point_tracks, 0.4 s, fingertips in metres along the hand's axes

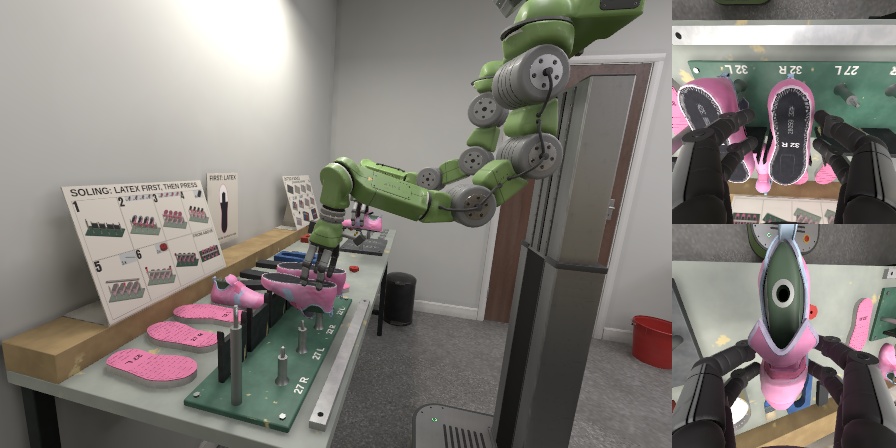R 100 2 1351, -14 98 -14, -24 -17 -96, 42, tips 18 -27 146, 18 31 146, -18 33 146, -18 -35 146. L -45 130 773, -22 94 26, -27 20 -94, 66, tips 19 41 147, 18 -41 147, -18 -40 147, -18 44 147. Base. Camera 1219, 5 -98 -18
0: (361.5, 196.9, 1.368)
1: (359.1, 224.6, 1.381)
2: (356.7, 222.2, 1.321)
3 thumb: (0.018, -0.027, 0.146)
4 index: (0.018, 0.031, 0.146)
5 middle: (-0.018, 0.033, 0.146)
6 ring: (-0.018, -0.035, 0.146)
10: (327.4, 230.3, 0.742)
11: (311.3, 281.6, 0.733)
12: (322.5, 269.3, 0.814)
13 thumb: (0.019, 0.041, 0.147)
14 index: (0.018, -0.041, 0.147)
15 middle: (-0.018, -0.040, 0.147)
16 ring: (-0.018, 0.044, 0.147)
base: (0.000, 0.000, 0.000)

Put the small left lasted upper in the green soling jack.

0: (362.6, 194.5, 1.321)
1: (358.0, 220.5, 1.276)
2: (356.9, 213.6, 1.238)
3 thumb: (0.018, -0.020, 0.144)
4 index: (0.018, 0.020, 0.143)
5 middle: (-0.018, 0.024, 0.144)
6 ring: (-0.018, -0.025, 0.145)
10: (336.7, 211.5, 0.750)
11: (327.3, 261.0, 0.781)
12: (337.4, 238.0, 0.860)
13 thumb: (0.019, 0.048, 0.147)
14 index: (0.018, -0.048, 0.147)
15 middle: (-0.018, -0.047, 0.147)
16 ring: (-0.018, 0.047, 0.147)
